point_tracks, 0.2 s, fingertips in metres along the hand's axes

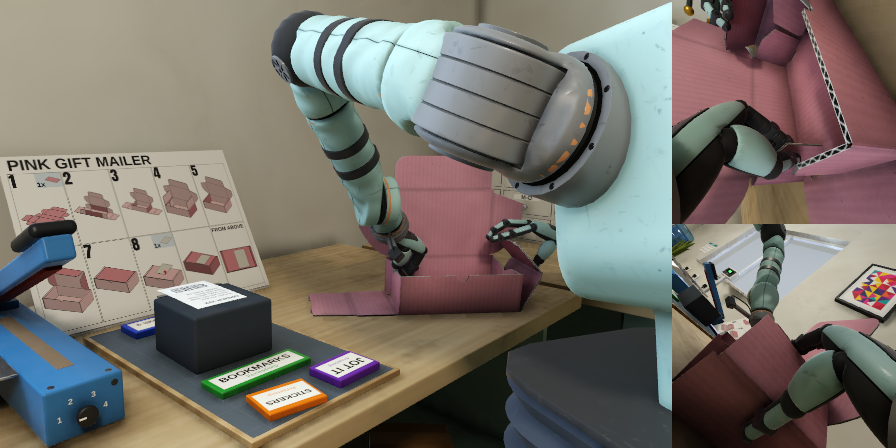R 314 61 1020, -79 60 13, -61 -76 -20, 81, tips 13 -11 103, 18 88 104, 3 90 105. L 121 98 1035, -18 82 55, -84 16 -52, 0, tips 14 -34 104, 18 -43 106, 4 -44 104. Base. Camera 1118, 1 -98 -17
0: (563.4, 216.8, 1.005)
1: (522.9, 277.0, 1.031)
2: (492.5, 235.5, 1.010)
3 thumb: (0.013, -0.011, 0.103)
4 index: (0.018, 0.088, 0.104)
5 middle: (0.003, 0.090, 0.105)
10: (417.6, 223.3, 0.969)
11: (396.3, 277.5, 1.030)
12: (404.8, 275.2, 1.040)
13 thumb: (0.014, -0.034, 0.104)
14 index: (0.018, -0.043, 0.106)
15 middle: (0.004, -0.044, 0.104)
base: (0.000, 0.000, 0.000)

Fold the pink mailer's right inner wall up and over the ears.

0: (562.3, 215.7, 1.005)
1: (522.2, 276.2, 1.031)
2: (491.5, 234.9, 1.010)
3 thumb: (0.014, -0.010, 0.103)
4 index: (0.018, 0.089, 0.104)
10: (416.9, 225.5, 0.971)
11: (395.9, 279.8, 1.031)
12: (404.3, 277.5, 1.041)
13 thumb: (0.021, -0.063, 0.087)
14 index: (0.015, -0.021, 0.093)
15 middle: (0.004, -0.037, 0.101)
